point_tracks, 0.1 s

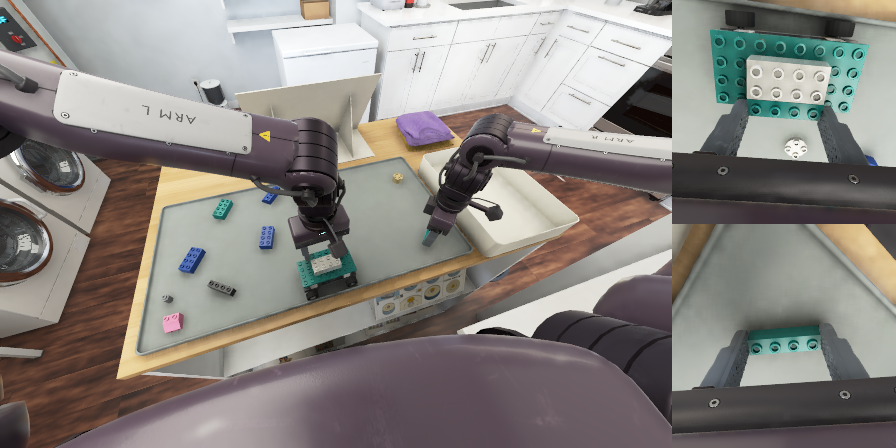R 261 23 615, 0 59 81, -48 71 -52, 62. L -32 61 517, 0 59 81, -94 27 -20, 62. Base. Head -12 54. Camera 540, 0 -59 -81
0: (448.2, 202.7, 0.518)
1: (434.0, 220.8, 0.636)
2: (426.3, 242.8, 0.594)
10: (317.6, 217.9, 0.420)
11: (303.6, 254.6, 0.509)
12: (337.7, 244.1, 0.525)
base: (0.000, 0.000, 0.000)
head: (-0.212, 0.942)

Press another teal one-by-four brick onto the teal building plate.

0: (448.0, 202.2, 0.518)
1: (433.4, 221.7, 0.634)
2: (426.6, 241.0, 0.597)
10: (317.1, 220.6, 0.425)
11: (305.5, 255.9, 0.516)
12: (335.2, 246.6, 0.530)
